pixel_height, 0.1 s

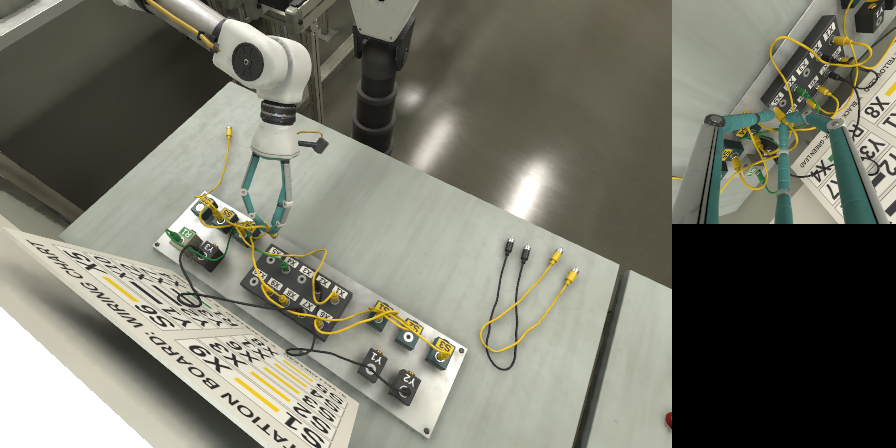R -142 579 294, -17 79 -59, -29 -61 -74, 14, tips 0 -22 199, 9 4 201, -7 4 200. Base. Camera 688, -2 89 46, 100 2 0

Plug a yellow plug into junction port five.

R266240103499500500487t500501500i491499497m509499497 B500500500
